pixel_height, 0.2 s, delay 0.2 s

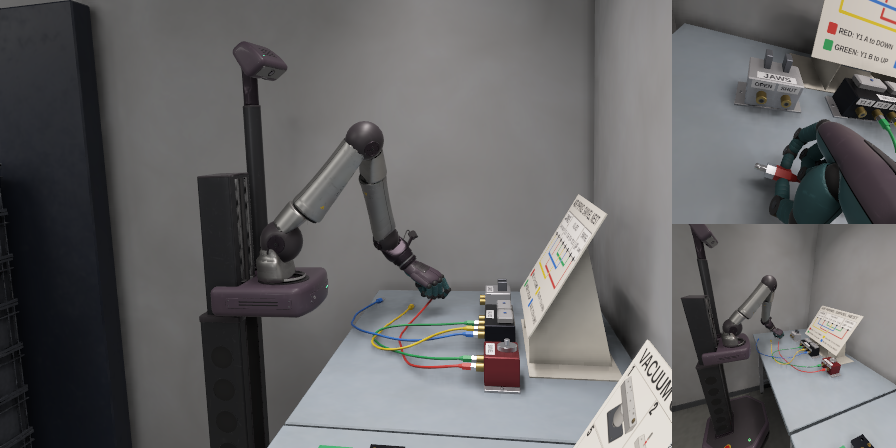R 273 476 1782, 20 95 25, 79 -1 -61, 2, tips 17 34 106, 21 57 107, 7 43 66, -10 40 59, -21 40 53. Base. Camera 510, -1 13 99, 100 5 0

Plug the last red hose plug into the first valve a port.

R439299053498551499498t502513492i501487493m500501497r500501498l500502498 B500500500
